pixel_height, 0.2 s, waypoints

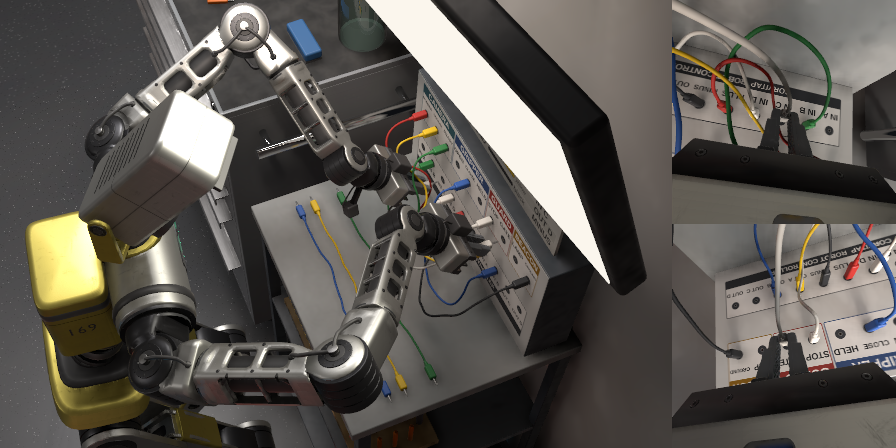R 228 1395 908, 69 67 28, -38 -1 93, 12. L 145 1494 1110, 69 67 28, -38 1 92, 12. Base. Camera 1603, -1 83 56, 100 1 0

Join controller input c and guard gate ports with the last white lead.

R483243208500500500488 L424182109500500500488 B500500500
